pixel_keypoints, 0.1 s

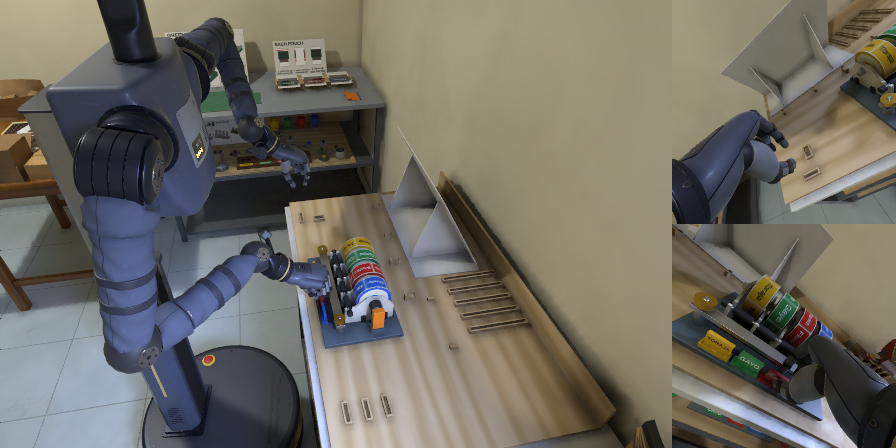R -41 181 1110, 22 74 63, 96 -28 0, 2, tips 15 34 125, 16 59 126, 7 44 69, -10 41 62, -22 40 55. L -114 -127 1317, 10 77 63, -98 19 -8, 9, tips 15 -30 124, 15 -64 126, 6 -44 75, -9 -40 66, -22 -39 60. Base. Camera 891, -1 -79 -62

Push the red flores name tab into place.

R471553497478603498488599498t500500500i500500499m500500501r500499502l501499502 L456386500457438500468436500t500500500i500499500m500500500r500500500l500500500 B500500500
